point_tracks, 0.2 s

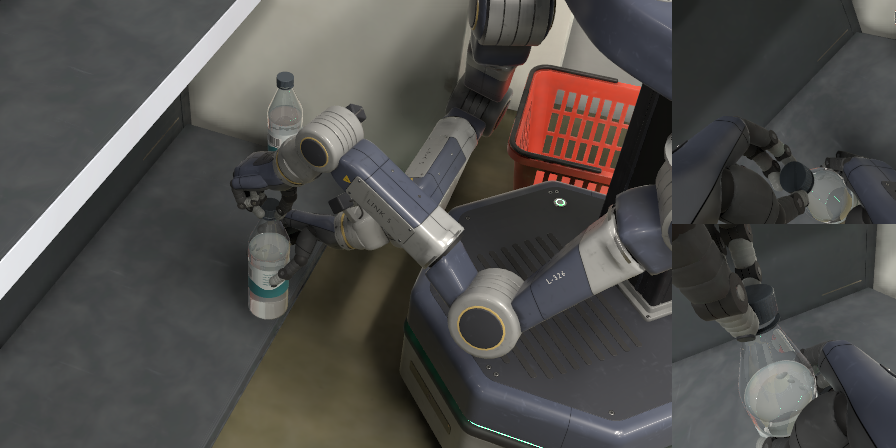R -110 64 1496, -68 72 15, -53 -62 58, 54, tips 17 13 124, 21 80 125, 4 84 125, -13 81 122, -28 79 109. L -101 -20 1409, -4 70 71, 82 43 -38, 16, tips 22 -31 124, 25 -69 127, 5 -54 122, -10 -43 56, -22 -42 51. Camera 1224, 4 -71 -70
0: (317.0, 208.9, 1.478)
1: (276.7, 279.2, 1.474)
2: (253.9, 248.7, 1.517)
3: (0.017, 0.013, 0.124)
4: (0.021, 0.080, 0.125)
5: (0.004, 0.084, 0.125)
6: (-0.013, 0.081, 0.122)
7: (-0.028, 0.079, 0.109)
10: (265.9, 147.9, 1.324)
11: (276.4, 214.5, 1.402)
12: (257.2, 204.2, 1.416)
13: (0.022, -0.031, 0.124)
14: (0.025, -0.069, 0.127)
15: (0.005, -0.054, 0.122)
16: (-0.010, -0.043, 0.056)
17: (-0.022, -0.042, 0.051)

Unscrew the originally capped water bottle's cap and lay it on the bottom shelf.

0: (316.8, 208.4, 1.477)
1: (274.0, 275.4, 1.478)
2: (255.9, 251.0, 1.512)
3: (0.017, 0.052, 0.113)
4: (0.021, 0.059, 0.121)
5: (0.004, 0.071, 0.122)
6: (-0.012, 0.076, 0.121)
10: (268.7, 148.5, 1.324)
11: (275.5, 212.0, 1.407)
12: (262.3, 208.9, 1.410)
13: (0.020, -0.050, 0.118)
14: (0.021, -0.048, 0.120)
15: (0.006, -0.060, 0.125)
16: (-0.011, -0.043, 0.056)
17: (-0.021, -0.042, 0.051)
